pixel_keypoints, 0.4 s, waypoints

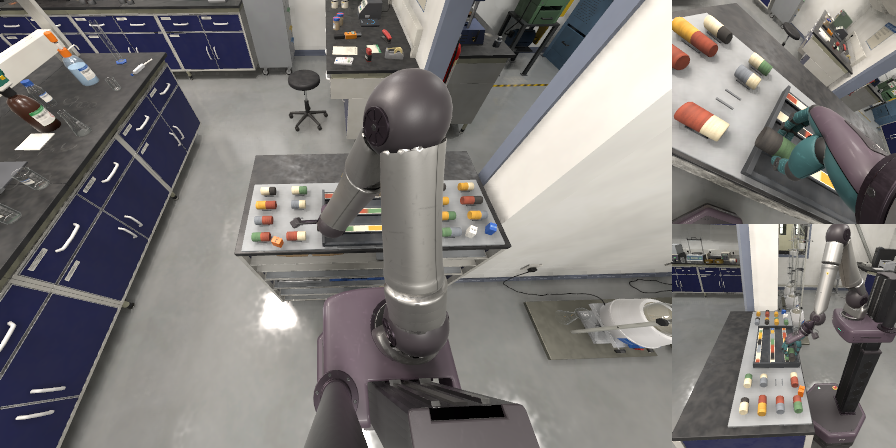R -29 6 816, 0 51 86, -3 -86 51, 29, tips 15 25 124, 23 69 125, 7 69 125, -10 42 57, -22 41 51. Base. Camera 796, 0 -51 -86

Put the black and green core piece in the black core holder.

R499481495499514500499501491t502530489i498484495m499485495r500500500l500500500
